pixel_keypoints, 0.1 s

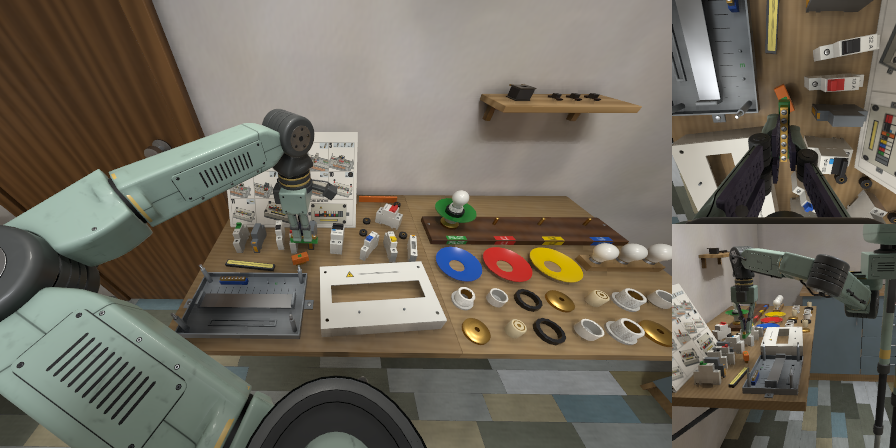R -82 22 558, 0 74 68, 5 -68 73, 7. Base. Head 0 42. Camera 516, 0 -74 -67

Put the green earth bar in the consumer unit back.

R438465454446531463448521455 B500500500
